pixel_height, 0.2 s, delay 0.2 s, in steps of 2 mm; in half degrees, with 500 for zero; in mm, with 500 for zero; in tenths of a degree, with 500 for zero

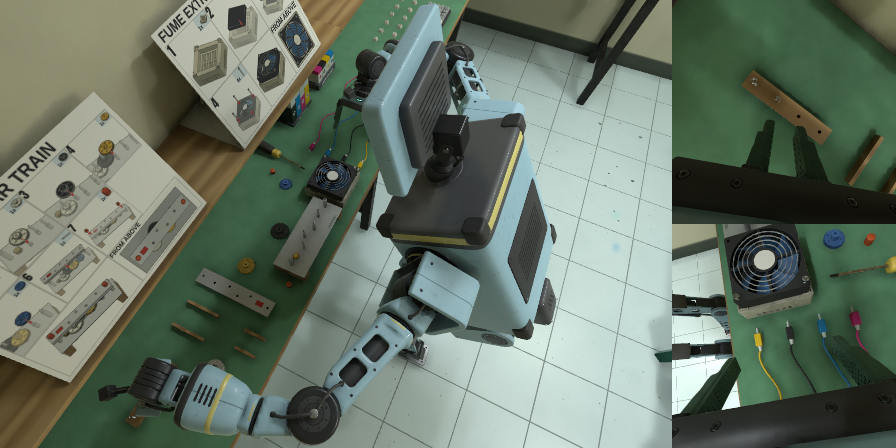R 55 988 877, -23 86 -45, -90 -1 44, 110. L -423 1009 108, -37 93 1, 2 0 100, 24. Base. Camera 1892, 0 88 48, 100 0 0

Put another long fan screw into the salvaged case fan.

R352130452 L142397432500500500500 B500500500
